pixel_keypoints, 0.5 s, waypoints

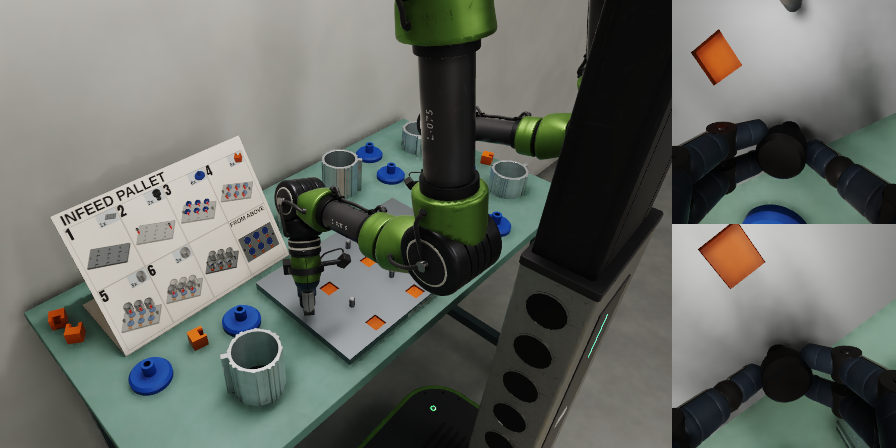R 234 -24 1324, -4 66 75, -24 -74 63, 23, tips 0 -21 144, 12 19 146, -12 19 145. L -57 154 1100, -1 66 75, 11 75 -65, 23, tips 0 21 144, 12 -19 146, -12 -19 146. Base. Camera 864, 0 -78 -62

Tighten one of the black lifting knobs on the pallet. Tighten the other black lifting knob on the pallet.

R594428503591488505597479494t500517494i500489497m500490497 L459554506465617508475605491t500483493i500511497m500511497 B500500500
